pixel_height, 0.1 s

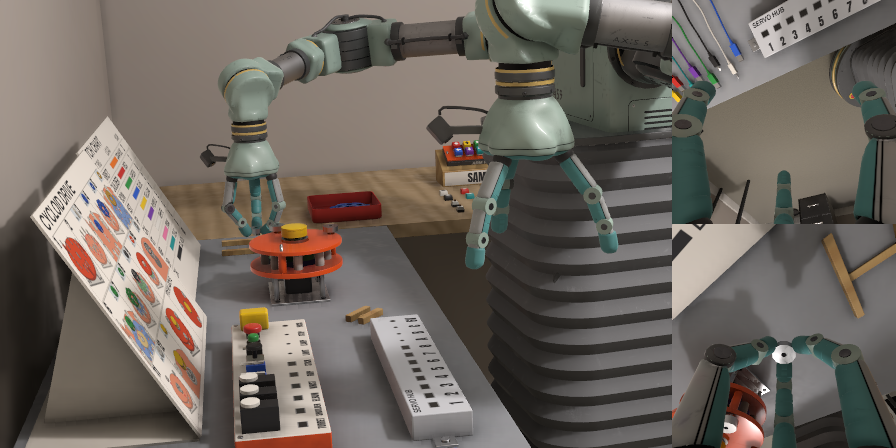R -160 422 1765, 0 100 0, 86 0 52, 19, tips 0 -17 146, 15 9 146, -15 9 146. L 183 286 1078, 0 100 0, -21 0 98, 142, tips 0 82 147, 71 -41 147, -71 -41 147. Base. Camera 494, -1 23 97, 100 6 0

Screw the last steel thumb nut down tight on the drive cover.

R255200121500431500485t500509496i490494495m511494494 L526237209500500500500 B500500500
